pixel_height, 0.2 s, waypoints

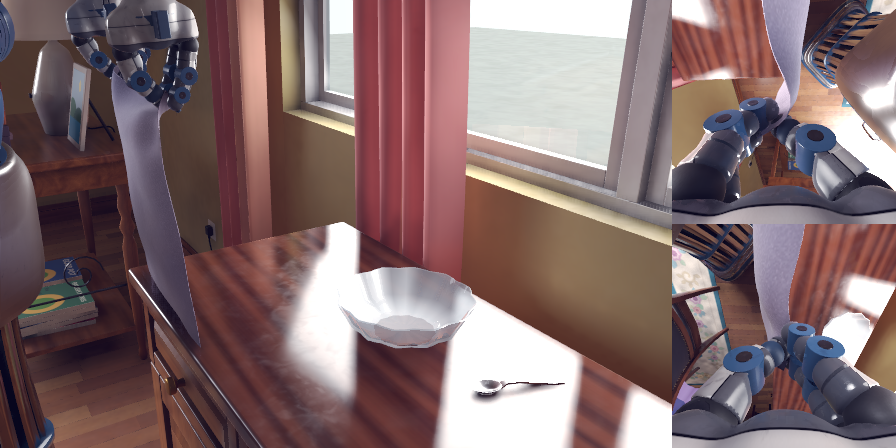R -221 130 819, 6 100 4, 85 -7 53, 0, tips 0 -5 114, 15 7 119, -16 9 119. L -350 130 1028, 7 100 4, -85 8 -52, 0, tips 0 -1 112, 17 -14 116, -15 -33 116. Camera 483, 0 35 94, 100 0 0

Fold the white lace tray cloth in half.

R161086360500500500500t500505497i500495497m501495496 L113066360500500500500t500498498i498505497m500500500
